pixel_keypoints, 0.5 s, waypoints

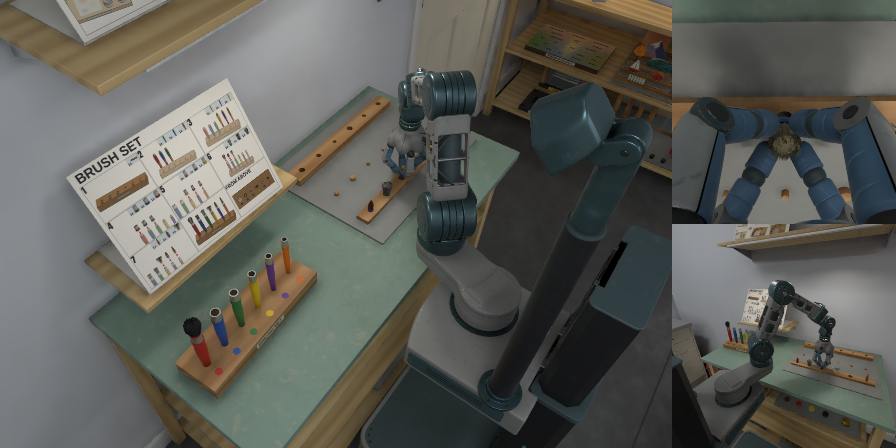R 197 -164 1611, 0 65 76, -99 9 -8, 20, tips 0 -18 156, 19 0 156, 0 20 156, -20 0 156. Base. Camera 1184, 0 -65 -76

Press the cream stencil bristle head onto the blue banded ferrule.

R567348451567398454558400454t500521488i469500480m499467479r533500478 B500500500
